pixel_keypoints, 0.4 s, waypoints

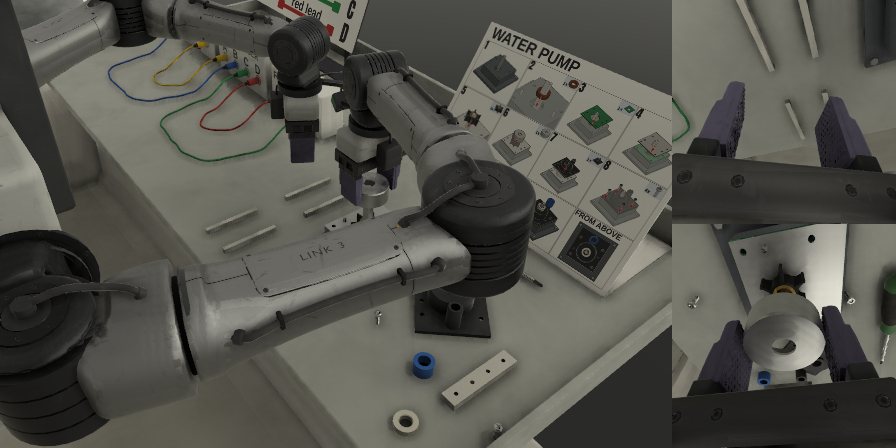R 50 -59 940, -2 77 64, 79 -38 48, 59. L -59 -135 1045, -2 77 64, 11 64 -76, 61. Base. Camera 687, 1 -77 -64

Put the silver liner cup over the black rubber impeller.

R536354512514468514549444508 L463282500
